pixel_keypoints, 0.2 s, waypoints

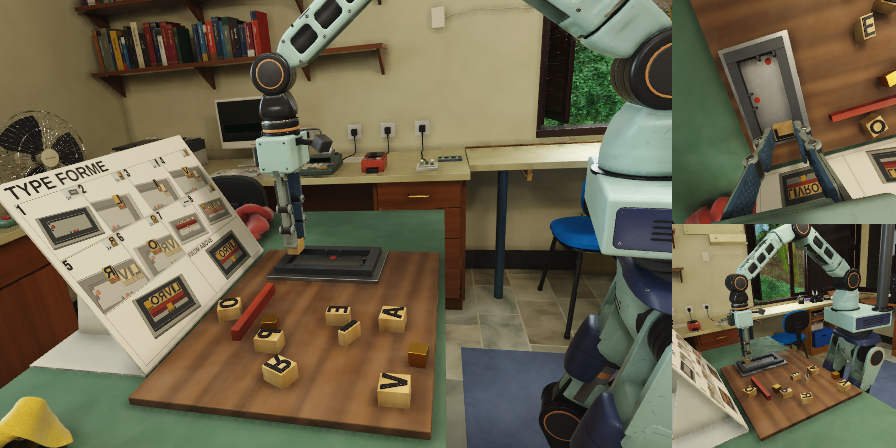R -78 16 817, 9 94 33, -26 34 -91, 33. Base. Camera 1241, -9 -94 -33

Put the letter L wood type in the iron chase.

R451423504462510499455523509 B500500500
